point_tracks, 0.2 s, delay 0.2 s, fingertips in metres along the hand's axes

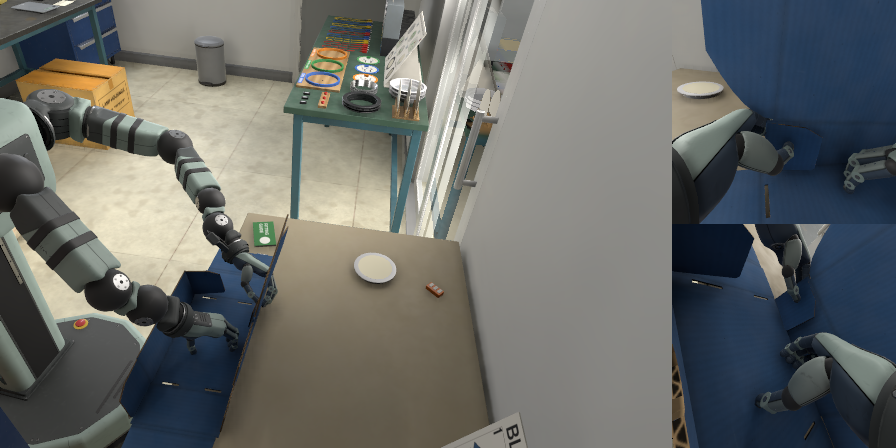R -258 250 924, -8 78 63, 91 -20 36, 60, tips 13 3 104, 18 75 105, 3 76 105, -11 76 102. L -175 172 983, 2 94 -33, -99 -2 -12, 0, tips 15 -41 97, 17 -54 103, 3 -54 103, -11 -54 101. Base. Camera 1628, 9 -78 -62
0: (204.6, 305.5, 0.848)
1: (190.9, 349.4, 0.909)
2: (229.9, 338.1, 0.938)
3 thumb: (0.013, 0.003, 0.104)
4 index: (0.018, 0.075, 0.105)
5 middle: (0.003, 0.076, 0.105)
6 ring: (-0.011, 0.076, 0.102)
10: (257.9, 248.6, 1.022)
11: (251.1, 300.9, 0.981)
12: (260.5, 300.9, 0.984)
13 thumb: (0.015, -0.041, 0.097)
14 index: (0.017, -0.054, 0.103)
15 middle: (0.003, -0.054, 0.103)
16 ring: (-0.011, -0.054, 0.101)
base: (0.000, 0.000, 0.000)

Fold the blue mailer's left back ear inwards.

0: (204.2, 308.3, 0.853)
1: (190.5, 351.4, 0.914)
2: (228.0, 340.7, 0.942)
3 thumb: (0.014, 0.005, 0.105)
5 middle: (0.003, 0.074, 0.106)
10: (257.5, 248.6, 1.020)
11: (250.1, 301.1, 0.980)
12: (259.3, 301.2, 0.982)
13 thumb: (0.015, -0.047, 0.095)
14 index: (0.018, -0.045, 0.101)
15 middle: (0.003, -0.046, 0.101)
16 ring: (-0.011, -0.053, 0.101)
